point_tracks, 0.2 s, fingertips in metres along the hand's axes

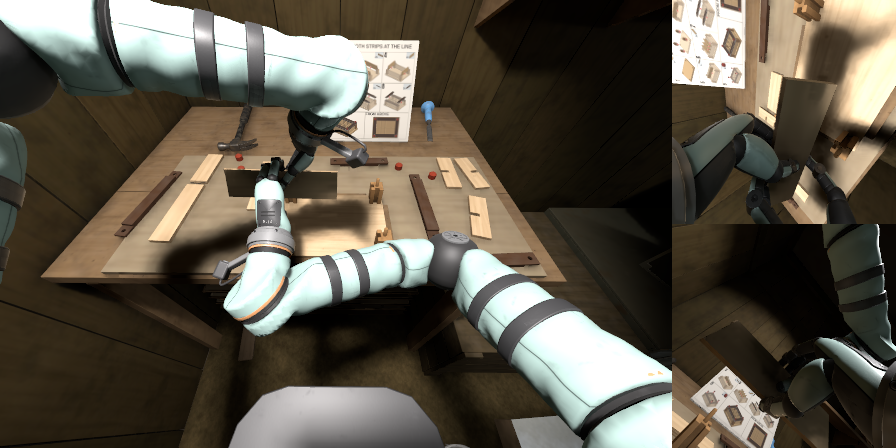R -102 -70 413, 1 -43 90, 1 -90 -43, 44, tips 14 10 104, 20 67 105, 5 67 105. L -95 -73 422, -59 72 35, 0 44 -90, 4, tips 13 -29 104, 19 -45 106, 5 -46 105. Base. Head 1 42. Camera 464, 0 -64 -77
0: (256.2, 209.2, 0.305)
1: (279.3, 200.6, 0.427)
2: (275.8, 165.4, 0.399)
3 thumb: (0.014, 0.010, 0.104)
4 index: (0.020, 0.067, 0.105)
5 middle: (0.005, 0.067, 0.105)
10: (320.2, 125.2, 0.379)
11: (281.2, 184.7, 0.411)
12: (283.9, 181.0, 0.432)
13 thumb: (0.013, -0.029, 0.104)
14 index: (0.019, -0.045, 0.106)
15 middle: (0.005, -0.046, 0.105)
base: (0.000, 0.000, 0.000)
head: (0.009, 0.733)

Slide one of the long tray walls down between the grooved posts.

0: (256.5, 209.0, 0.306)
1: (279.2, 197.1, 0.425)
2: (276.4, 168.9, 0.403)
10: (320.1, 125.4, 0.379)
11: (281.2, 184.5, 0.412)
12: (283.5, 181.4, 0.430)
13 thumb: (0.015, -0.046, 0.098)
14 index: (0.017, -0.033, 0.102)
15 middle: (0.005, -0.038, 0.101)
head: (0.011, 0.733)
